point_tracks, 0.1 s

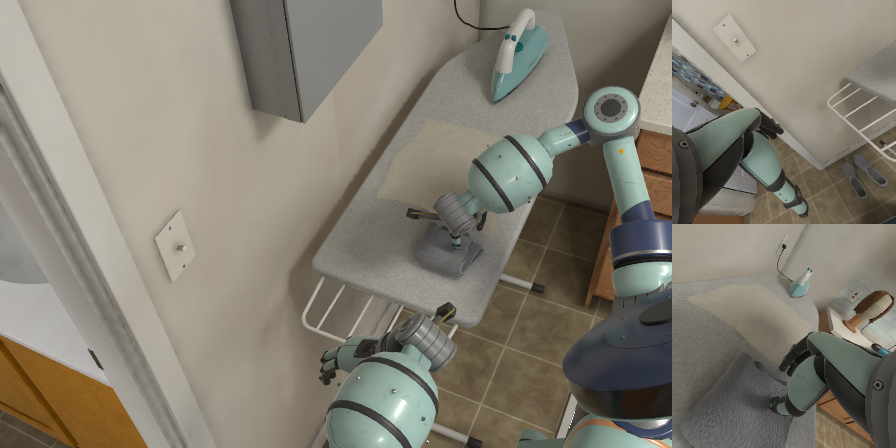R 265 20 1558, 11 62 78, 42 -74 53, 42, tips 15 18 124, 21 75 126, 4 76 125, -13 76 122. L 50 247 1174, 8 67 74, 89 29 -36, 96, tips 15 12 123, 21 -106 124, 4 -106 125, -13 -107 122. Camera 2097, -8 -67 -74
0: (462.9, 195.8, 1.464)
1: (456.4, 243.8, 1.541)
2: (466.2, 221.7, 1.574)
3: (0.015, 0.018, 0.124)
4: (0.021, 0.075, 0.126)
5: (0.004, 0.076, 0.125)
6: (-0.013, 0.076, 0.122)
10: (362.5, 336.8, 1.086)
11: (400.3, 392.7, 1.154)
12: (334.1, 366.1, 1.195)
13: (0.015, 0.012, 0.123)
14: (0.021, -0.106, 0.124)
15: (0.004, -0.106, 0.125)
16: (-0.013, -0.107, 0.122)

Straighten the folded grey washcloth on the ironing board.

0: (463.0, 196.7, 1.466)
1: (456.6, 244.6, 1.543)
2: (466.2, 222.6, 1.576)
10: (362.6, 336.7, 1.086)
11: (400.4, 392.7, 1.154)
12: (334.3, 366.0, 1.196)
